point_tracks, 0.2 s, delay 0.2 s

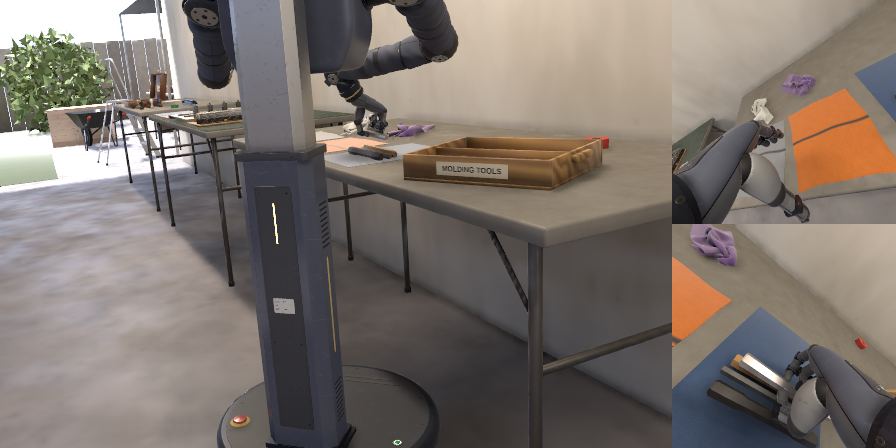R 106 -251 1880, 7 96 26, 92 -16 35, 4, tips 18 33 106, 18 60 108, 6 45 63, -10 43 56, -22 42 51. L -182 -458 2093, 8 97 25, -76 22 -61, 96, tips 15 12 123, 21 -106 124, 4 -106 125, -13 -107 122, -28 -104 102. Base. Camera 1086, -8 -97 -25
0: (369.2, 95.1, 1.849)
1: (367.7, 137.4, 1.876)
2: (375.1, 136.4, 1.885)
3: (0.018, 0.033, 0.106)
4: (0.018, 0.060, 0.108)
5: (0.006, 0.045, 0.063)
6: (-0.010, 0.043, 0.056)
7: (-0.022, 0.042, 0.051)
10: (275.1, 43.3, 2.063)
11: (264.0, 83.1, 2.058)
12: (293.3, 80.1, 2.128)
13: (0.015, 0.012, 0.123)
14: (0.021, -0.106, 0.124)
15: (0.004, -0.106, 0.125)
16: (-0.013, -0.107, 0.122)
17: (-0.028, -0.104, 0.102)
base: (0.000, 0.000, 0.000)

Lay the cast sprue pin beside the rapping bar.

0: (364.1, 102.1, 1.849)
1: (363.2, 144.2, 1.877)
2: (369.4, 143.4, 1.884)
3: (0.017, 0.037, 0.104)
4: (0.019, 0.054, 0.106)
6: (-0.011, 0.042, 0.056)
10: (275.2, 43.2, 2.063)
11: (264.1, 83.1, 2.058)
12: (293.3, 80.0, 2.128)
base: (0.000, 0.000, 0.001)
